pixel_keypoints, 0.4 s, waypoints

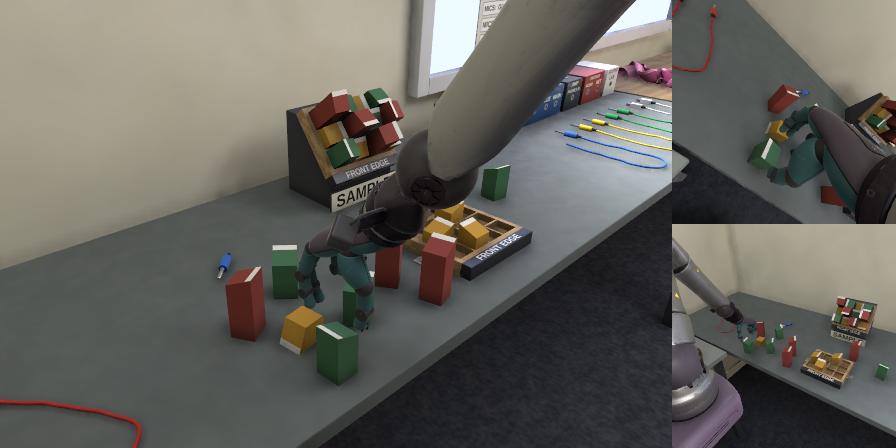R 0 101 667, 0 89 46, -74 -31 60, 59, tips 15 10 124, 23 83 125, 6 84 126, -10 41 66, -22 39 59. Base. Camera 502, 0 -89 -46

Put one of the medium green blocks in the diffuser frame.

R500539531525685527476642529t500500500i500500500m500501500r500500500l500500500 B500500500
